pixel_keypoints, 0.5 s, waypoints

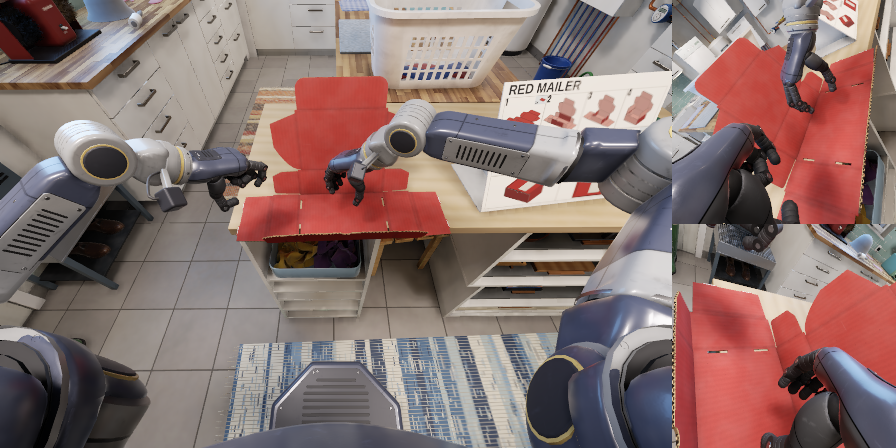R 20 -70 595, 0 62 79, -77 -50 39, 53, tips 15 13 124, 21 80 126, 4 81 125, -12 81 122, -28 83 109. L -180 -59 516, 14 46 88, -71 66 -24, 26, tips 16 -18 106, 16 -75 107, 6 -44 75, -10 -40 66, -22 -39 60. Base. Head 0 54. Camera 1425, 0 -58 -81

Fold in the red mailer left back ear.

R519381445524461455508435464t500499500i500500500m500500500r500500499 L371385498395461495415437500t501500499i500500500m500500500r500500500l500500500 B500500500
